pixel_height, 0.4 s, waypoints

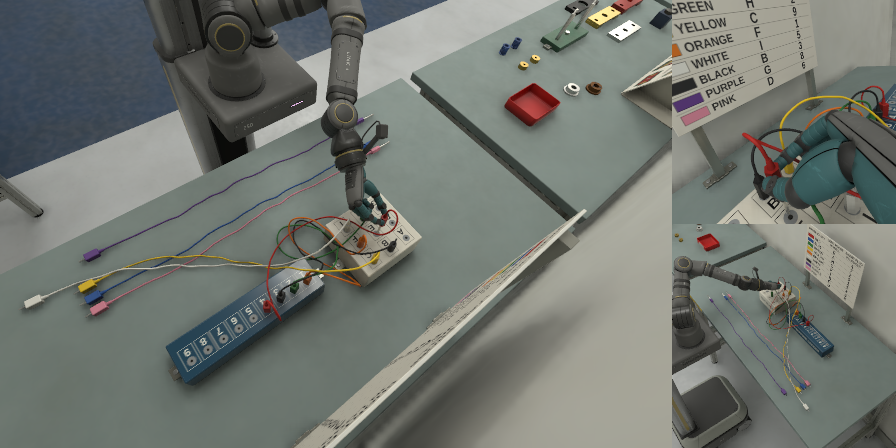R 153 607 356, 75 53 -40, -47 -1 -88, 2, tips 12 29 104, 13 50 105, 6 38 53. Base. Camera 747, 8 87 48, 100 -10 0

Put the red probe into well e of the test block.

R381217138499500499498t501507498i501494498m500500500 B500500500
